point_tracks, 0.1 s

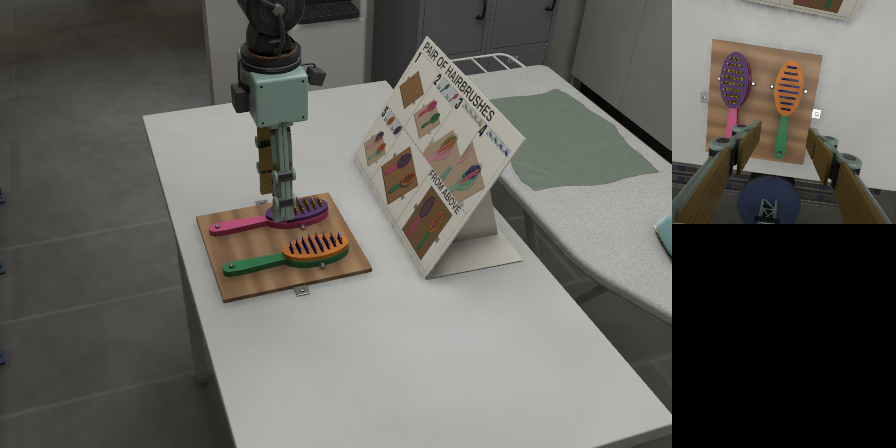R -100 -50 1296, -2 80 60, 33 57 -75, 72. Base. Camera 1779, 1 -80 -60
0: (272.7, 130.5, 1.224)
1: (267.8, 178.4, 1.330)
2: (282.5, 208.2, 1.261)
base: (0.000, 0.000, 0.000)

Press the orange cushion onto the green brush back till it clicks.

done
